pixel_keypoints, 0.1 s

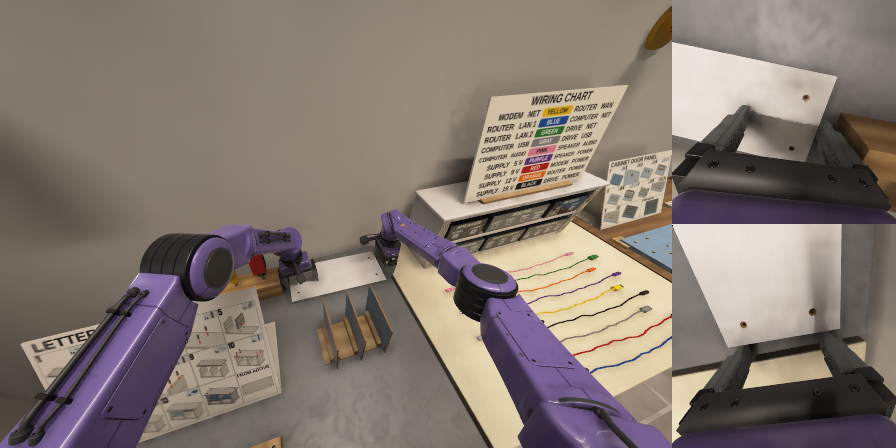R 179 152 862, -3 75 66, -25 -65 72, 94. L -121 201 798, 12 71 69, -96 26 -10, 93. Base. Head -5 42. Camera 707, 0 -74 -67

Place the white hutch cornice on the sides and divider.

R550525500551577494538540504 L458552500452588500480576499 B500500500
